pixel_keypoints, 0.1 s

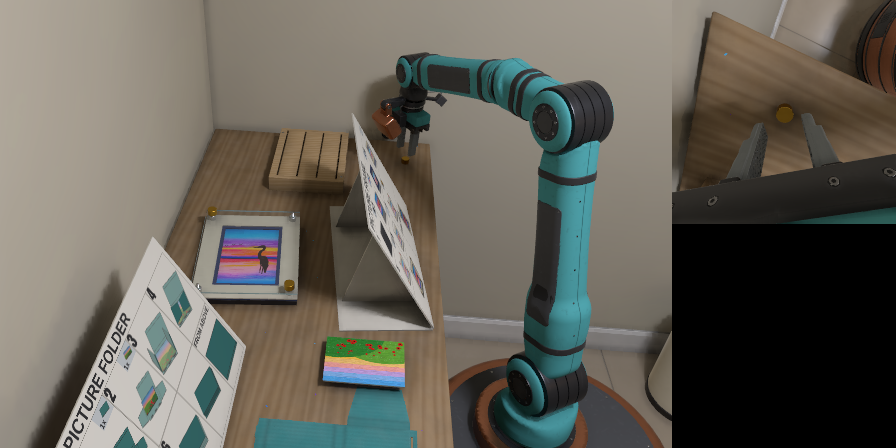R 191 -209 1832, -5 79 61, 53 54 -65, 40. Base. Camera 1001, 4 -79 -61

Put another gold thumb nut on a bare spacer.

R573339508561390507574405507 B500500500
